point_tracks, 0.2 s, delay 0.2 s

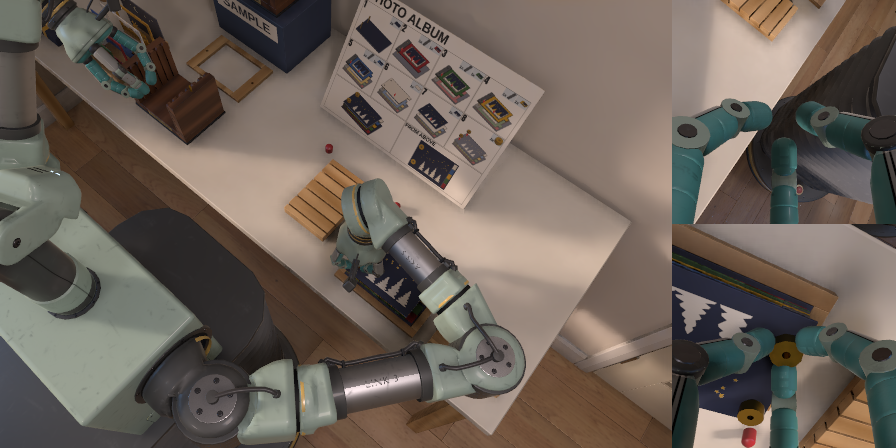R 45 74 1008, -3 42 91, -69 -66 29, 16, tips 0 -16 146, 15 9 146, -14 8 146. L -343 -245 902, 65 60 47, 27 40 -88, 19, tips 0 18 147, 15 -9 147, -15 -9 147. Base. Camera 1802, 2 -42 -91
0: (362.3, 236.2, 0.899)
1: (364.3, 266.7, 1.003)
2: (351.3, 254.2, 1.013)
3: (0.000, -0.016, 0.146)
4: (0.015, 0.009, 0.146)
5: (-0.014, 0.008, 0.146)
10: (81.1, 31.3, 0.845)
11: (140.3, 85.9, 0.885)
12: (141.6, 82.4, 0.919)
13: (0.000, 0.018, 0.147)
14: (0.015, -0.009, 0.147)
15: (-0.015, -0.009, 0.147)
base: (0.000, 0.000, 0.000)

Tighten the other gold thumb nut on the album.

0: (362.3, 236.0, 0.899)
1: (364.7, 267.4, 1.002)
2: (350.9, 253.3, 1.014)
3: (0.000, -0.018, 0.146)
4: (0.017, 0.010, 0.146)
5: (-0.015, 0.009, 0.146)
10: (81.0, 31.3, 0.845)
11: (140.2, 85.9, 0.885)
12: (141.5, 82.3, 0.919)
14: (0.016, -0.009, 0.147)
15: (-0.016, -0.009, 0.147)
